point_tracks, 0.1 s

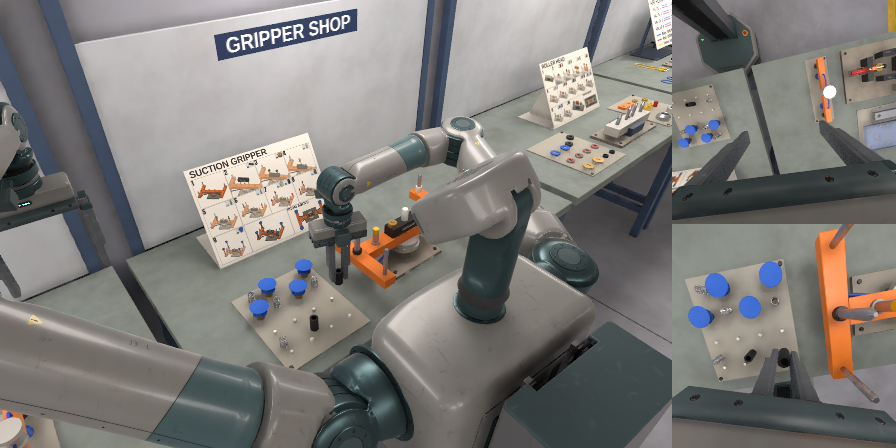R 6 126 1125, 2 81 59, 94 -21 26, 21. L -468 81 765, 2 80 59, -83 34 -44, 128. Base. Camera 887, -2 -81 -59
0: (336.8, 235.4, 1.055)
1: (329.7, 275.3, 1.120)
2: (345.1, 271.4, 1.131)
10: (30.8, 213.0, 0.694)
11: (10.4, 288.4, 0.732)
12: (106.0, 254.3, 0.798)
base: (0.000, 0.000, 0.000)

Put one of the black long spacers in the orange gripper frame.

0: (334.2, 210.3, 1.066)
1: (331.2, 250.3, 1.134)
2: (338.6, 248.5, 1.139)
10: (31.0, 213.0, 0.694)
11: (10.3, 288.4, 0.732)
12: (106.0, 254.4, 0.798)
